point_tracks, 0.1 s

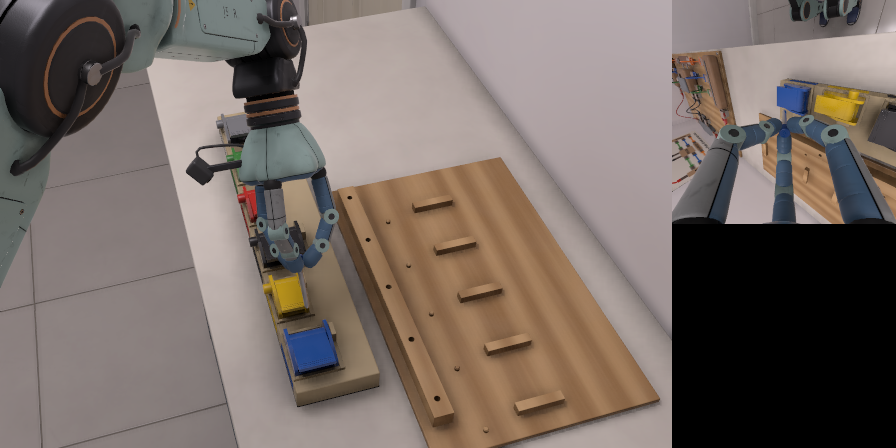R -42 37 858, 16 97 17, 27 -21 94, 7, tips 0 -11 146, 11 6 146, -9 6 146. Base. Camera 794, 0 -69 -73
0: (278.8, 150.4, 0.838)
1: (293.4, 259.4, 0.845)
2: (301.1, 253.3, 0.871)
3: (0.000, -0.011, 0.146)
4: (0.011, 0.006, 0.146)
5: (-0.009, 0.006, 0.146)
base: (0.000, 0.000, 0.000)

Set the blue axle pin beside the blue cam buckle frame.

0: (260.4, 167.1, 0.835)
1: (284.8, 275.1, 0.830)
2: (289.9, 272.2, 0.849)
3: (0.000, -0.002, 0.141)
4: (-0.002, -0.001, 0.138)
5: (0.003, -0.001, 0.139)
